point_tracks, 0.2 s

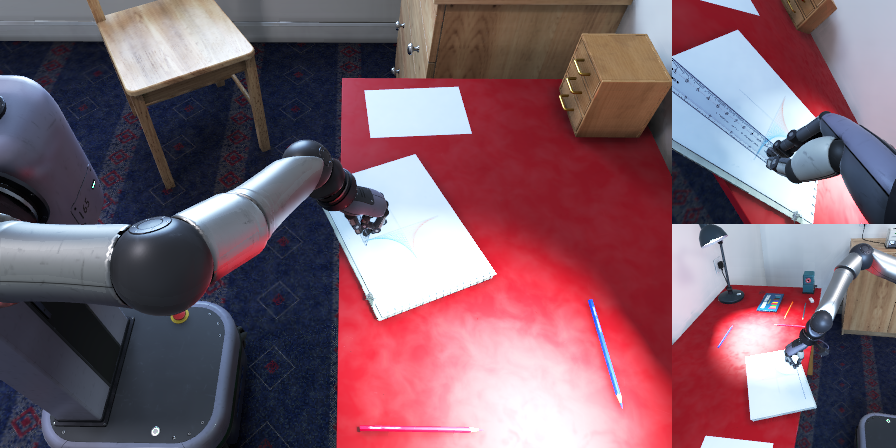R 45 7 896, -4 63 78, 98 -14 16, 0, tips 13 33 104, 20 42 106, 5 43 105, -8 36 47. Camera 1523, -1 -59 -81
0: (368.2, 177.3, 0.802)
1: (356.3, 227.9, 0.894)
2: (367.9, 226.3, 0.897)
3: (0.013, 0.033, 0.104)
4: (0.020, 0.042, 0.106)
5: (0.005, 0.043, 0.105)
6: (-0.008, 0.036, 0.047)

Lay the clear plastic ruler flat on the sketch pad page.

0: (368.1, 177.2, 0.819)
1: (356.4, 226.9, 0.911)
2: (367.7, 225.1, 0.914)
3: (0.014, 0.045, 0.100)
4: (0.018, 0.035, 0.103)
5: (0.005, 0.037, 0.102)
